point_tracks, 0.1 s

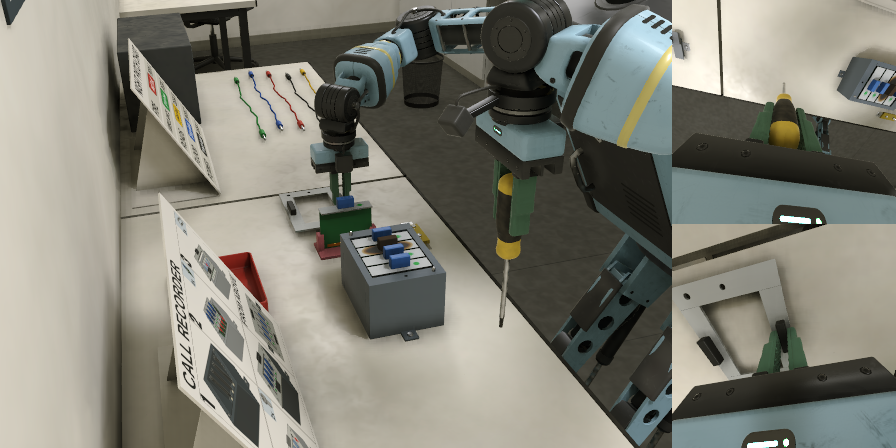R 10 -55 1518, 4 88 48, 97 -15 21, 11. L 197 -9 817, 4 88 48, -26 -45 85, 29. Base. Camera 702, -4 -88 -48
0: (338.1, 143.6, 1.460)
1: (332.8, 197.9, 1.514)
2: (347.1, 195.7, 1.521)
10: (518.6, 114.4, 0.759)
11: (500.3, 206.0, 0.838)
12: (520.5, 225.3, 0.796)
base: (0.000, 0.000, 0.000)

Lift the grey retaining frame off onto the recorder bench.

0: (338.2, 144.0, 1.460)
1: (335.4, 197.9, 1.516)
2: (344.6, 196.5, 1.520)
10: (518.8, 114.2, 0.759)
11: (506.1, 211.3, 0.825)
12: (514.4, 219.2, 0.808)
